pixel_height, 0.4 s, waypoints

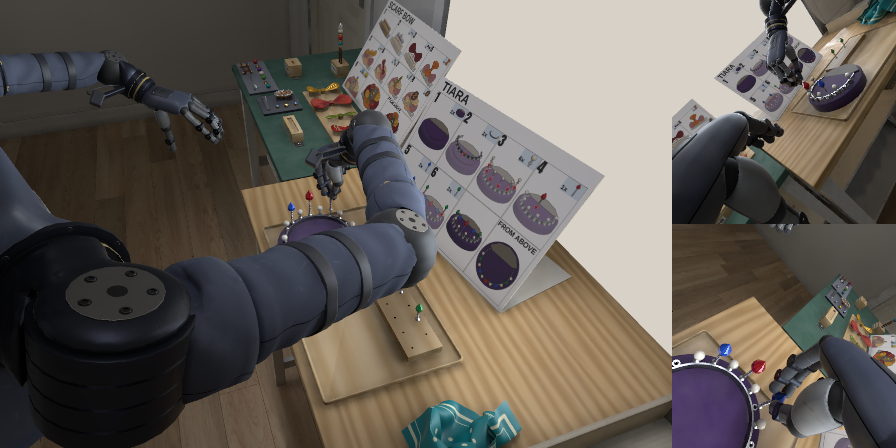R -9 627 820, 1 100 4, -55 -3 83, 7, tips 14 35 124, 24 55 125, 6 59 125, -10 42 59, -21 40 54. L -313 593 951, 34 94 -8, -91 35 22, 96, tips 15 12 123, 21 -106 124, 4 -106 125, -13 -107 122, -28 -104 102. Base. Camera 738, 0 66 75, 100 -1 0

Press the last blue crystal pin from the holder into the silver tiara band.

R329194103503500498493t500505498i500499499m500496498r500501498l501500500 L192141145t500500500 B500500500
